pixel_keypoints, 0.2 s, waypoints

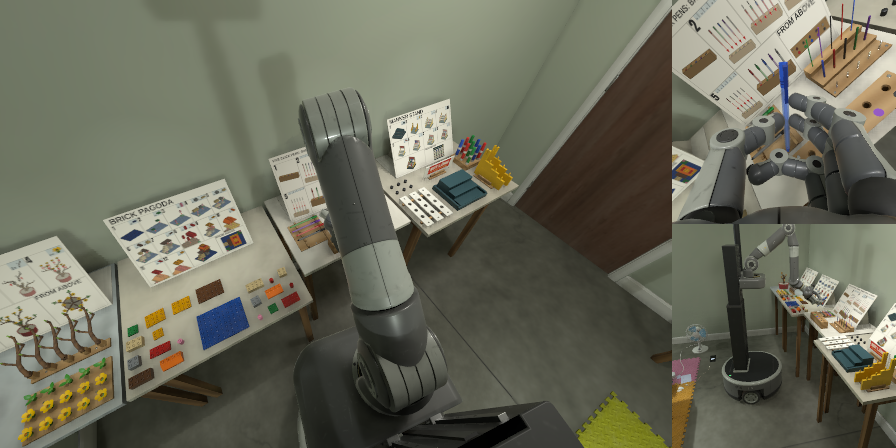R -6 -31 1014, -16 -26 95, 89 38 25, 4, tips 0 -11 175, 30 14 178, 0 16 179, -30 -25 119. Base. Head -20 52. Camera 1716, 0 -62 -79

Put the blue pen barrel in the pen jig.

R508503507500486502502488500t500505498i500499500m500494498r500500501
